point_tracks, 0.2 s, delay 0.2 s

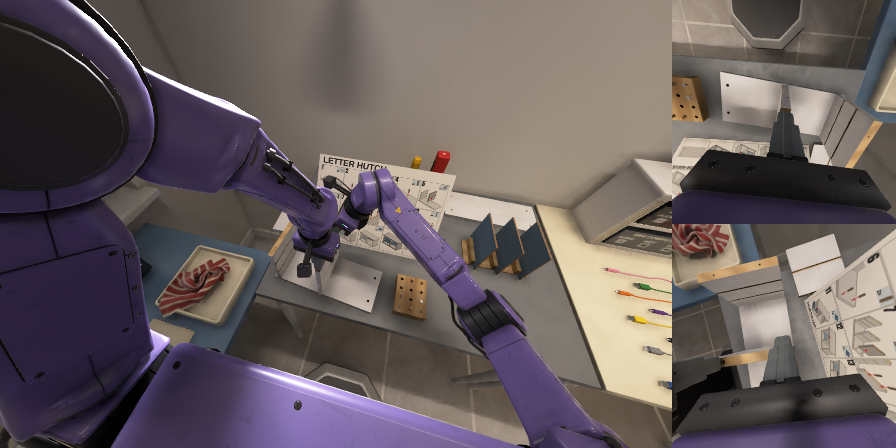R -7 13 636, -43 41 80, 37 -73 57, 0. L -43 100 574, 0 61 79, -93 -28 23, 0. Base. Head 14 52. Camera 698, 0 -61 -79
0: (353.7, 208.0, 0.540)
1: (331.3, 230.3, 0.630)
2: (334.0, 225.1, 0.642)
10: (314.9, 235.2, 0.480)
11: (314.8, 260.7, 0.577)
12: (322.0, 263.2, 0.572)
base: (0.000, 0.000, 0.000)
head: (0.246, 0.908)

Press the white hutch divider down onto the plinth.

0: (352.8, 209.0, 0.543)
1: (330.6, 231.1, 0.633)
2: (333.3, 225.8, 0.645)
10: (314.9, 235.3, 0.479)
11: (314.8, 260.7, 0.576)
12: (322.0, 263.3, 0.572)
